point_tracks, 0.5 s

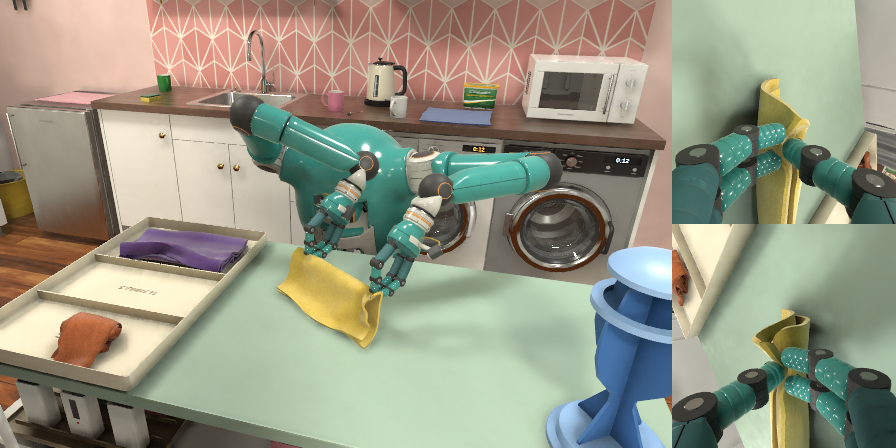R -57 62 1127, -52 84 -12, 54 44 72, 0, tips 0 -8 144, 12 6 145, -12 7 145. L 82 128 980, -53 84 -12, -54 -44 -72, 0, tips 0 7 143, 12 -7 145, -12 -9 146. Base. Camera 1408, 1 -91 -41
0: (337.6, 206.0, 1.142)
1: (307.7, 248.1, 1.120)
2: (312.7, 251.6, 1.135)
3: (0.000, -0.008, 0.144)
4: (0.012, 0.006, 0.145)
5: (-0.012, 0.007, 0.145)
10: (406.7, 236.4, 0.995)
11: (373.5, 285.4, 0.973)
12: (378.3, 288.9, 0.987)
13: (0.000, 0.007, 0.143)
14: (0.012, -0.007, 0.145)
15: (-0.012, -0.009, 0.146)
base: (0.000, 0.000, 0.000)

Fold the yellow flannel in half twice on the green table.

0: (347.4, 210.3, 1.172)
1: (318.5, 251.4, 1.150)
2: (323.3, 254.7, 1.165)
3: (0.000, 0.013, 0.131)
4: (0.012, -0.009, 0.137)
5: (-0.012, -0.009, 0.136)
10: (416.6, 240.7, 1.025)
11: (384.6, 288.3, 1.003)
12: (389.1, 291.6, 1.018)
13: (0.000, -0.011, 0.132)
14: (0.012, 0.008, 0.137)
15: (-0.012, 0.008, 0.137)
